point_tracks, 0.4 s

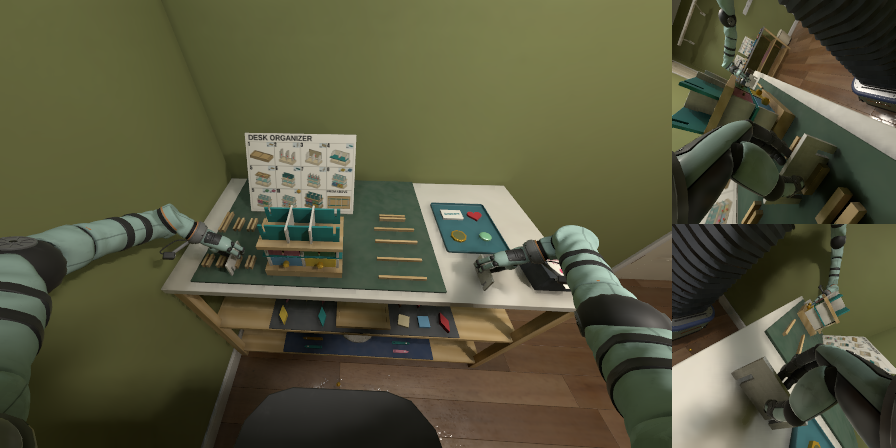R 463 142 688, -12 53 84, -99 -12 -6, 24, tips 12 21 104, 18 58 105, 3 58 105. L -330 100 716, 7 52 85, -99 -4 11, 25, tips 13 -21 104, 18 -58 106, 4 -58 105. Base. Camera 1442, 0 -69 -72
0: (516.9, 252.7, 0.588)
1: (492.5, 269.8, 0.690)
2: (478.9, 268.3, 0.687)
3: (0.012, 0.021, 0.104)
4: (0.018, 0.058, 0.105)
5: (0.003, 0.058, 0.105)
10: (211.5, 236.4, 0.615)
11: (225.2, 253.7, 0.719)
12: (238.3, 254.6, 0.714)
13: (0.013, -0.021, 0.104)
14: (0.018, -0.058, 0.106)
15: (0.004, -0.058, 0.105)
base: (0.000, 0.000, 0.000)

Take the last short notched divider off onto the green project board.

0: (517.7, 252.4, 0.585)
1: (493.1, 269.7, 0.687)
2: (479.3, 268.1, 0.684)
3: (0.013, 0.021, 0.104)
10: (211.3, 235.7, 0.612)
11: (225.1, 253.2, 0.717)
12: (238.3, 254.0, 0.712)
